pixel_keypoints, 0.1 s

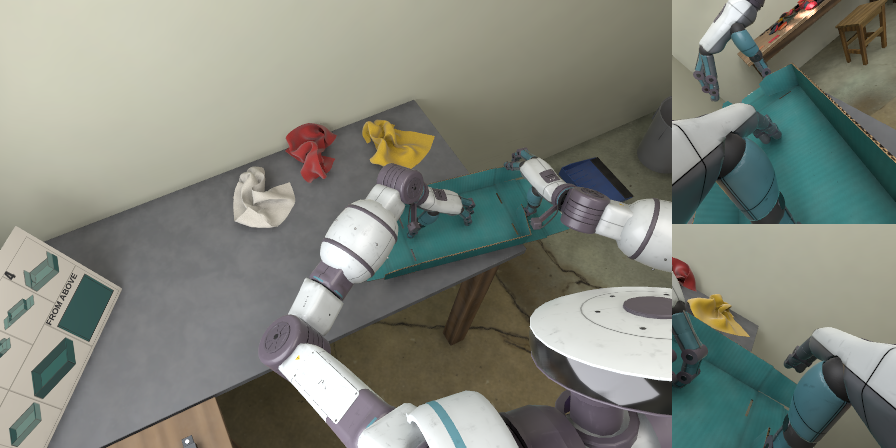R 479 -96 1426, -6 18 98, -26 -95 15, 117, tips 21 -10 152, 30 125 155, 6 130 154. L 274 7 1448, 4 51 86, -96 25 -10, 119, tips 21 20 148, 30 -135 150, 6 -139 149. Base. Camera 2007, -4 -52 -85

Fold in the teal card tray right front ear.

R693427501682480501667410500t501502501i500505498m500500500 L606472511576518509624499510t500498500i500501500m500503501 B500500500
